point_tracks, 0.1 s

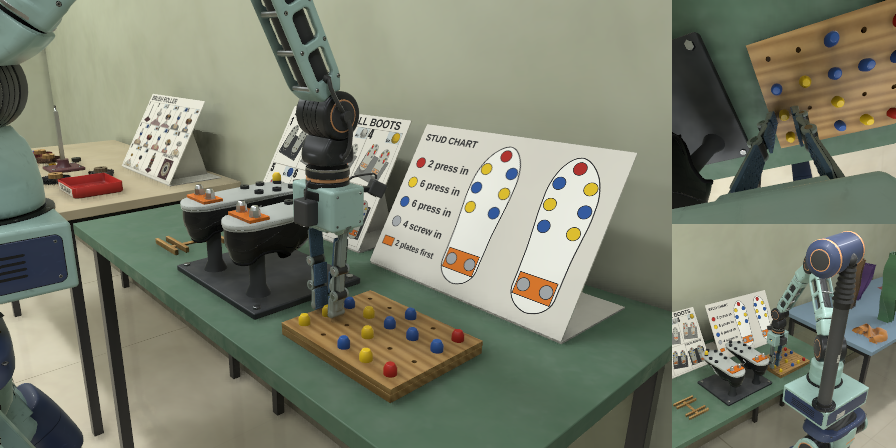R -13 115 873, 0 95 30, 64 23 -73, 27. Base. Camera 404, 0 -95 -30
0: (326.7, 223.1, 0.837)
1: (317.2, 292.7, 0.890)
2: (336.7, 302.8, 0.855)
base: (0.000, 0.000, 0.000)

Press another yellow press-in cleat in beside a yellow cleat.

0: (326.0, 225.2, 0.838)
1: (316.6, 294.7, 0.891)
2: (336.1, 304.8, 0.857)
